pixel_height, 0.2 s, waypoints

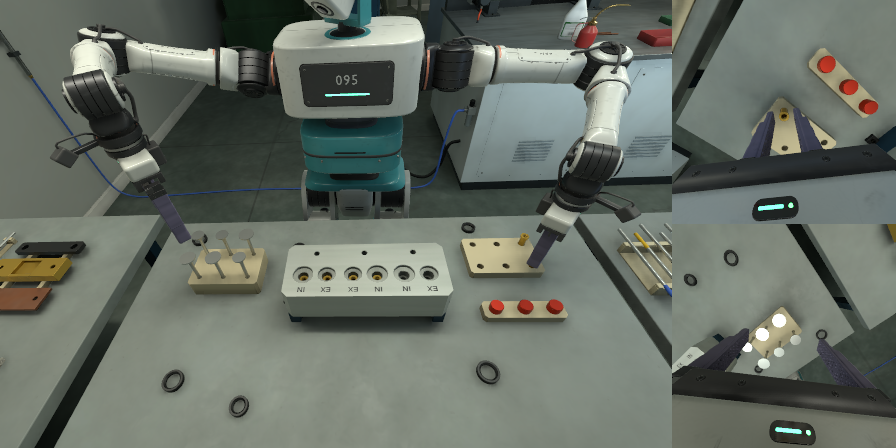R -374 438 477, 0 100 0, -64 0 77, 128. L 427 605 469, 0 100 0, -70 0 -72, 35. Base. Camera 664, -5 71 71, 100 7 0

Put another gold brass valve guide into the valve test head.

R170217227500501498500 L537255060500499501465 B500500500
